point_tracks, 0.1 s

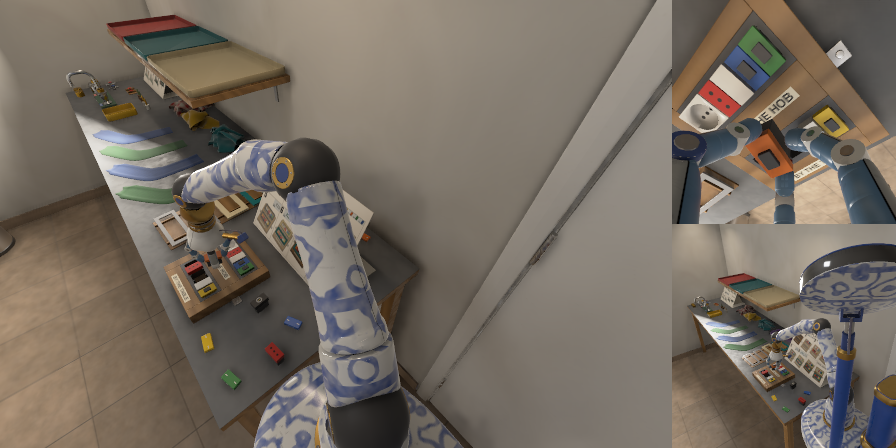R -329 96 805, -12 65 75, -57 57 -59, 33, tips 0 -30 147, 9 5 146, -29 18 147. Base. Head -39 45. Camera 743, 0 -71 -70
0: (204.3, 230.5, 0.715)
1: (221.4, 252.4, 0.821)
2: (205.5, 265.0, 0.789)
3: (0.000, -0.030, 0.147)
4: (0.009, 0.005, 0.146)
5: (-0.029, 0.018, 0.147)
base: (0.000, 0.000, 0.000)
head: (-0.677, 0.782)

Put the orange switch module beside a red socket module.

0: (188.2, 228.1, 0.736)
1: (205.4, 251.5, 0.837)
2: (195.3, 261.3, 0.813)
3: (0.000, -0.025, 0.145)
4: (0.008, 0.005, 0.146)
5: (-0.024, 0.011, 0.145)
